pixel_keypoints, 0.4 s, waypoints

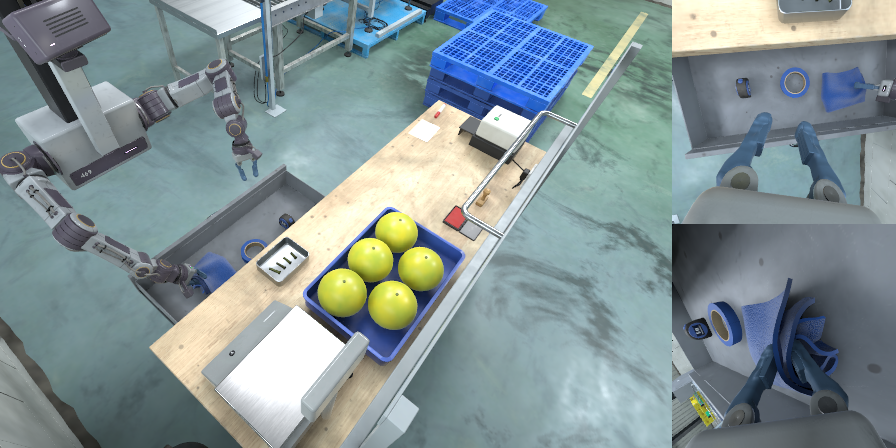R -498 201 1402, 46 26 85, -55 83 5, 6. L -307 -175 1345, 11 82 56, -86 36 -36, 27. Base. Camera 2069, 7 -61 -79

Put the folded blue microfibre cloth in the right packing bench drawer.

R333588505360592505359597505 L405378500 B500500500
